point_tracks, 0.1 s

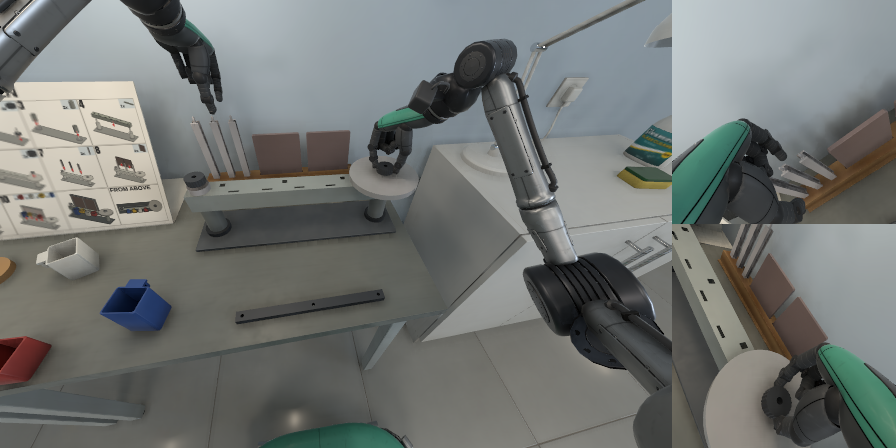R 106 -126 477, -3 68 73, -66 -56 50, 14, tips 6 27 124, 23 67 126, 7 45 74, -10 41 65, -22 39 59. L -244 -249 451, -4 68 73, 14 73 -67, 31, tips 15 -15 124, 15 -78 125, 6 -43 74, -10 -40 66, -21 -39 60. Base. Head -8 30. Camera 415, 4 -68 -73
0: (398.3, 103.6, 0.389)
1: (391.2, 167.5, 0.468)
2: (378.8, 160.6, 0.485)
3: (0.006, 0.027, 0.124)
4: (0.023, 0.067, 0.126)
5: (0.007, 0.045, 0.074)
6: (-0.010, 0.041, 0.065)
7: (-0.022, 0.039, 0.059)
10: (187.7, 18.9, 0.364)
11: (211.0, 103.8, 0.434)
12: (216.5, 94.9, 0.468)
13: (0.015, -0.015, 0.124)
14: (0.015, -0.078, 0.125)
15: (0.006, -0.043, 0.074)
16: (-0.010, -0.040, 0.066)
17: (-0.021, -0.039, 0.060)
base: (0.000, 0.000, 0.000)
head: (-0.139, 0.524)

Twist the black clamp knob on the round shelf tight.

0: (398.5, 103.3, 0.388)
1: (389.0, 166.1, 0.470)
2: (381.2, 161.8, 0.481)
3: (0.017, 0.032, 0.122)
4: (0.016, 0.061, 0.124)
5: (0.007, 0.045, 0.073)
7: (-0.021, 0.039, 0.059)
10: (187.6, 18.5, 0.363)
11: (210.9, 103.6, 0.434)
12: (216.5, 94.6, 0.468)
13: (0.015, -0.014, 0.124)
14: (0.016, -0.078, 0.125)
17: (-0.021, -0.040, 0.060)
